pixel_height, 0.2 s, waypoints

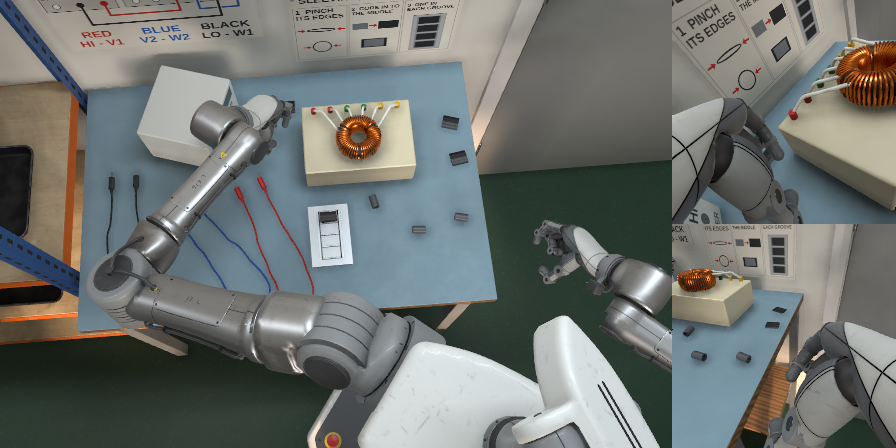R 383 1290 334, -57 82 -4, -7 0 100, 27, tips 15 21 122, 17 81 123, 7 47 80, -11 43 71. L -148 1286 606, 16 98 -8, -44 0 -90, 21, tips 15 -25 122, 17 -77 124, 6 -47 80, -11 -43 71. Base. Camera 1382, -2 95 30, 100 2 0

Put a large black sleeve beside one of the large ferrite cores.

R536255092500500500499t500500500i500499500m500500500r500500499 L277118079500470499500t500500500i500500500m500500500r500501500 B500500500
